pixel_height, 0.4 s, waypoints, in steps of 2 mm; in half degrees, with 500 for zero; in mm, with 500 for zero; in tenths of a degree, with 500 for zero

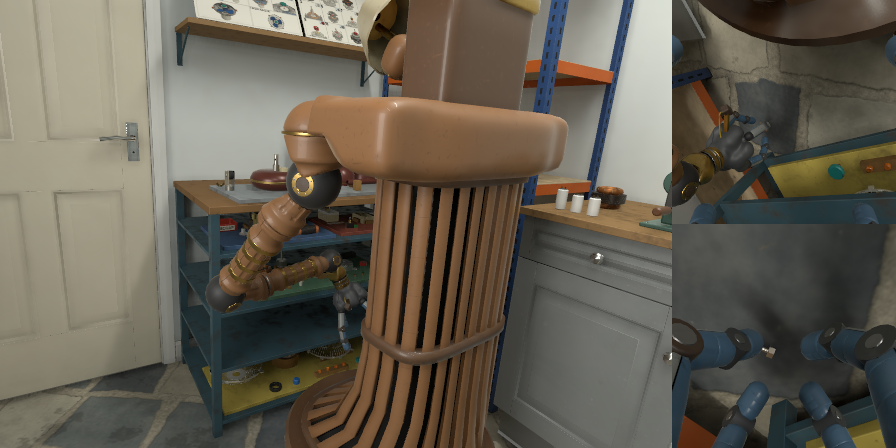R 417 1031 1597, 6 99 14, -66 -7 75, 49, tips 0 -36 179, 32 0 179, 0 32 179, -32 0 179. L 145 719 1373, 49 87 1, -62 36 -70, 195, tips 0 110 179, 110 0 179, 0 -110 179, -110 0 179. Base. Camera 1123, 1 24 97, 100 -6 0

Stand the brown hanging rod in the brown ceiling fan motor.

R420370041488533508492t500506499i497500499m500497499r502500499 L364325202500500500500t500499500i500500500m500501500r501500500 B500500500
